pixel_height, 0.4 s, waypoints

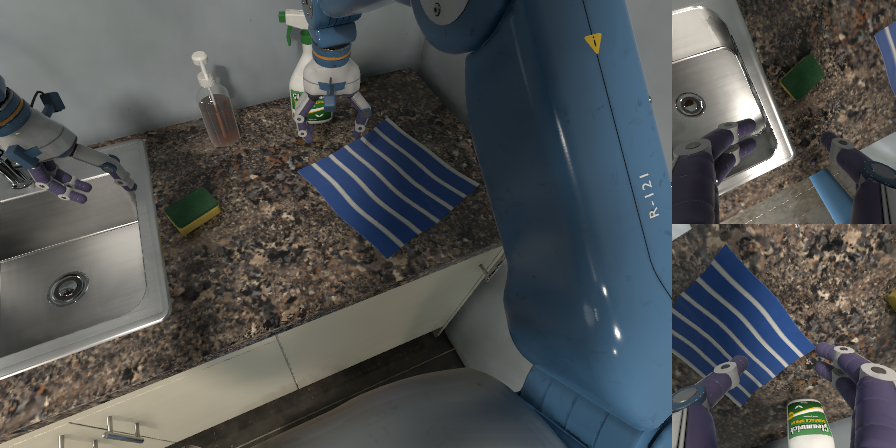R -5 459 529, 0 100 1, -100 0 -2, 74, tips 0 -49 146, 12 42 147, -12 42 147. L -378 449 380, 22 97 7, 97 -22 -2, 70, tips 0 49 146, 12 -38 147, -12 -38 147. Camera 631, 1 82 57, 100 -1 0

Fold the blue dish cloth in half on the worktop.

R334142153501525500477t500517499i500485499m500485499 L123191167514527486478t500484500i500507500m500507500
